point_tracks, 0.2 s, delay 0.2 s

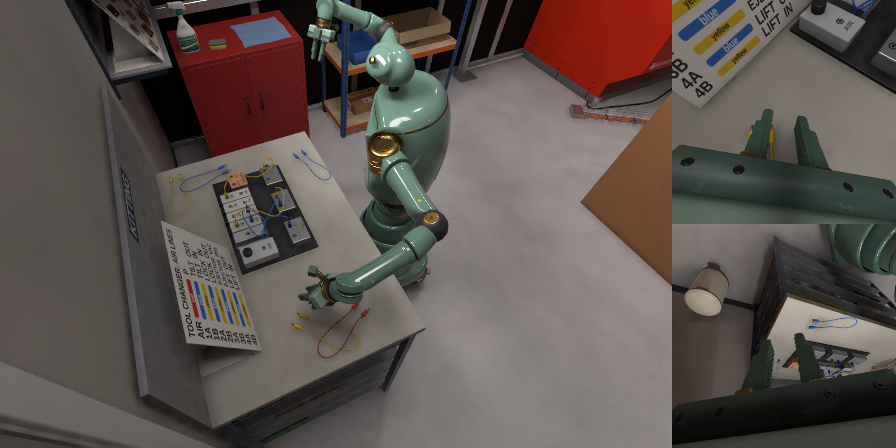R -86 -750 1639, -23 83 50, 86 42 -30, 26. L -94 217 1140, -63 21 75, 58 -52 63, 28. Base. Camera 2020, 0 -60 -80
0: (321.6, 27.0, 1.579)
1: (311.5, 54.9, 1.646)
2: (320.2, 57.9, 1.632)
10: (328.5, 289.3, 1.050)
11: (309.8, 287.4, 1.155)
12: (300.2, 297.1, 1.125)
base: (0.000, 0.000, 0.000)

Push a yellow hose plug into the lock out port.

0: (321.7, 27.0, 1.579)
1: (311.6, 54.9, 1.646)
2: (320.2, 57.9, 1.632)
10: (331.1, 310.7, 1.095)
11: (309.0, 304.2, 1.192)
12: (302.5, 316.8, 1.166)
